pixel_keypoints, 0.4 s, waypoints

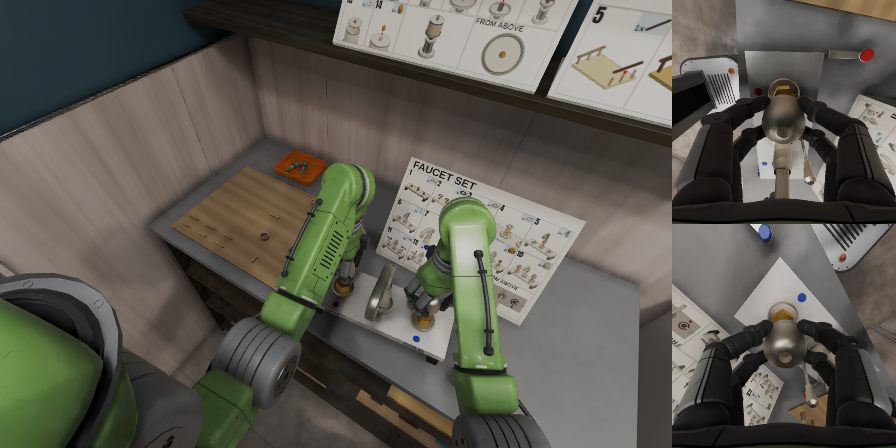R 202 166 698, 0 66 75, -94 26 -22, 25, tips 19 -19 147, 18 22 146, -18 24 146, -18 -22 146. L 20 101 756, 0 66 75, 43 -68 59, 28, tips 19 21 147, 18 -23 147, -18 -22 146, -18 22 146. Base. Head 20 49. Camera 1604, 0 -66 -75

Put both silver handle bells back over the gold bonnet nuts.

R607575520599616514587623520t499517493i500476490m500474490r500524490 L508522518510561510504577522t500481493i500527489m500525490r500477491 B500499500
